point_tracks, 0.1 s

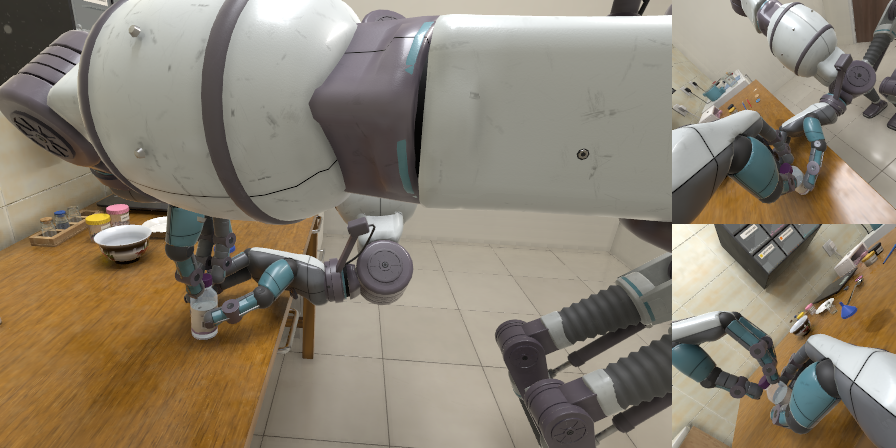R -174 109 533, -74 41 -54, -66 -31 68, 31, tips 22 28 153, 29 80 154, 5 80 154. L -174 65 510, -4 93 37, -23 35 -91, 13, tips 25 -38 153, 35 -75 155, 8 -68 154. Camera 348, 4 -93 -37
0: (278.9, 263.1, 0.598)
1: (215.1, 312.8, 0.516)
2: (198.2, 295.9, 0.551)
3: (0.022, 0.028, 0.153)
4: (0.029, 0.080, 0.154)
5: (0.005, 0.080, 0.154)
10: (191.5, 183.8, 0.466)
11: (193.3, 279.5, 0.495)
12: (206.9, 267.6, 0.525)
13: (0.025, -0.038, 0.153)
14: (0.035, -0.075, 0.155)
15: (0.008, -0.068, 0.154)

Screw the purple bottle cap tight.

0: (278.7, 263.3, 0.598)
1: (214.9, 313.0, 0.516)
2: (198.1, 296.2, 0.551)
3: (0.022, 0.030, 0.153)
4: (0.029, 0.081, 0.154)
5: (0.006, 0.081, 0.154)
10: (191.7, 171.7, 0.459)
11: (192.3, 271.1, 0.485)
12: (208.2, 256.5, 0.523)
13: (0.024, -0.033, 0.153)
14: (0.034, -0.081, 0.155)
15: (0.009, -0.075, 0.154)
